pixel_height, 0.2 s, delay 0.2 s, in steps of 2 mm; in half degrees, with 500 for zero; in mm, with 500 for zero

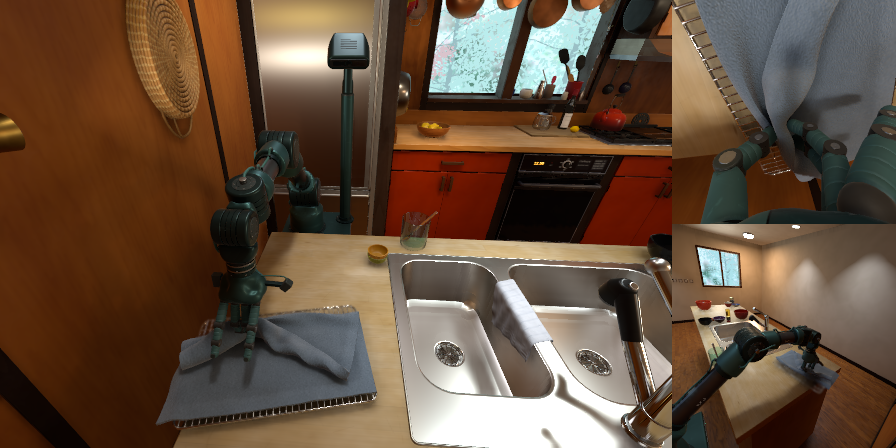R -200 561 480, -1 100 -9, -11 -9 -99, 12, tips 0 -17 144, 35 103 129, 12 12 147, -12 15 146, -35 102 129. Camera 1552, 0 52 85, 100 0 0

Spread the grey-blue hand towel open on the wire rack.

R249321496500500500488t500507500i500500500m500492500r500493500l500500499
